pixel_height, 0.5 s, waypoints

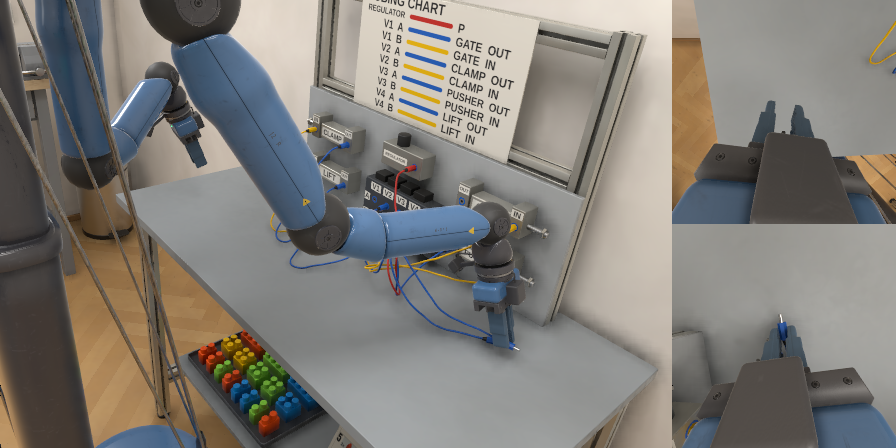R 361 662 827, 26 94 -22, -64 0 -77, 12. L -306 574 1355, 30 94 17, 48 0 -88, 25. Base. Camera 702, 4 48 88, 100 -8 0

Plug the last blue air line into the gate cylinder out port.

R505268184500466500489 L197158128 B500500500
